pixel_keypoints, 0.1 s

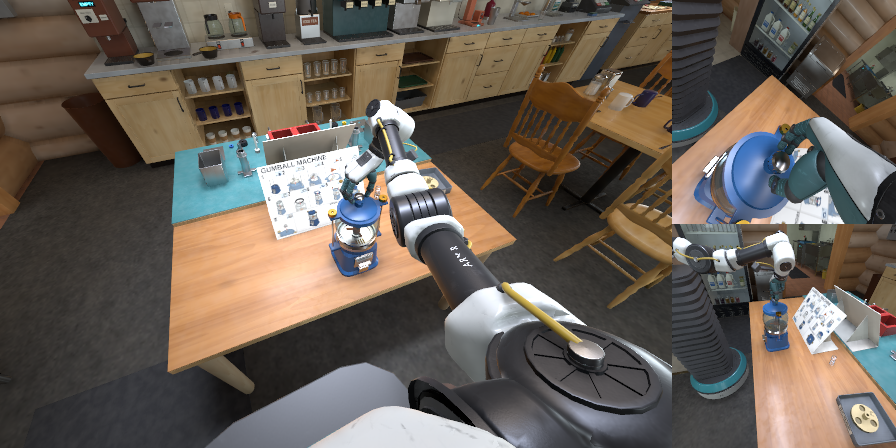R 70 -84 773, 0 67 74, -91 30 -27, 39, tips 15 20 124, 23 73 125, 6 74 125, -10 41 66, -21 39 59. Base. Head -25 48. Camera 839, 0 -67 -75

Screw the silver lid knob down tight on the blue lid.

R525407501531452502512462499t500500500m500500500r500500500l500499500 B500500500 E501500
